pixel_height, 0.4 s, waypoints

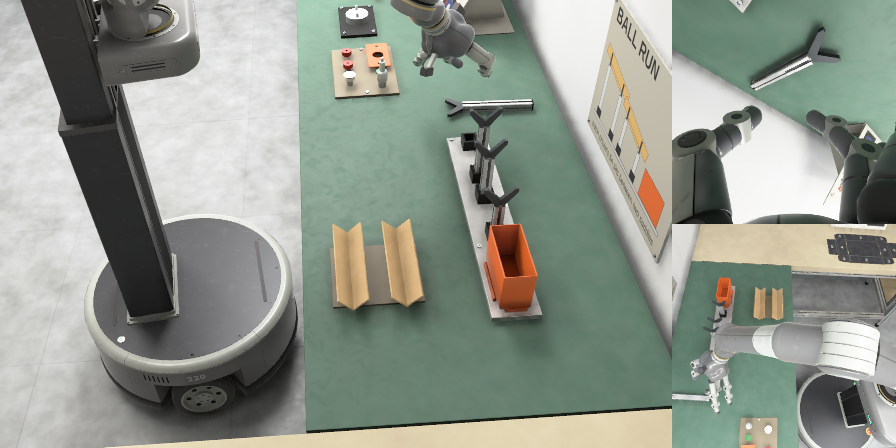R 254 920 1432, 48 81 35, -72 13 69, 51, tips 0 -38 175, 30 124 157, 0 36 178, -30 122 159. Camera 1068, -3 70 72, 100 5 0

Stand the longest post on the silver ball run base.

R467068120527542483499t500500500i500500500m500499500r500504496
